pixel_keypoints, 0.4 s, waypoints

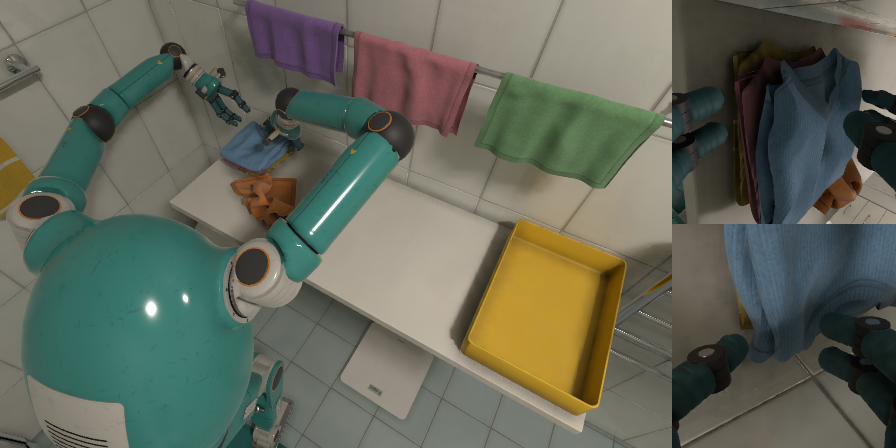R -153 -247 1104, -21 12 97, -75 -66 -8, 41, tips 0 -30 145, 12 28 146, -12 28 147. L -293 -336 1167, 72 60 36, 55 -17 -82, 69, tips 0 44 146, 12 -43 147, -12 -42 147. Base. Camera 1667, -2 -61 -79

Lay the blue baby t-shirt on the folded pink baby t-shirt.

R450349467455380471442362472t500506499i500496499m500495499 L374279468412322489396332489t500499500i500500500m500499500 B500500500
